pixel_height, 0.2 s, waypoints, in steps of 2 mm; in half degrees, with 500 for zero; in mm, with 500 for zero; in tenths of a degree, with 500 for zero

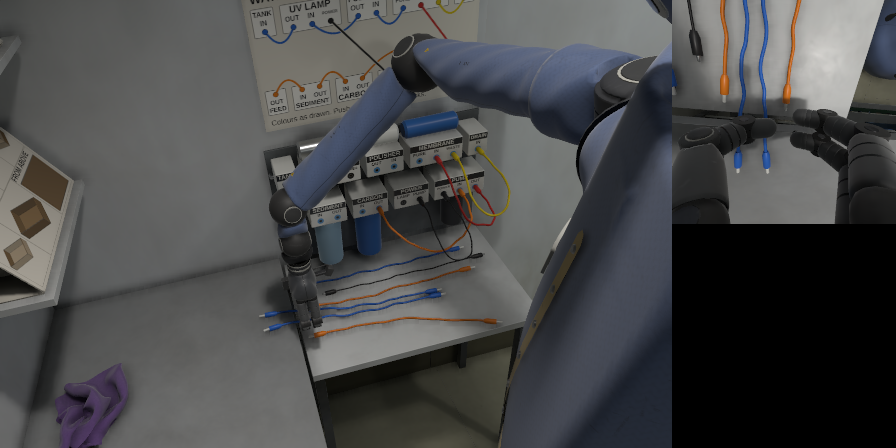R -176 1082 1016, -1 100 0, 27 0 -96, 17, tips 0 -20 158, 15 19 160, -15 19 160. Base. Camera 1883, -6 61 79, 100 9 0

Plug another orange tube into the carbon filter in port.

R312321394499500499499t500500500i500500500m500500500
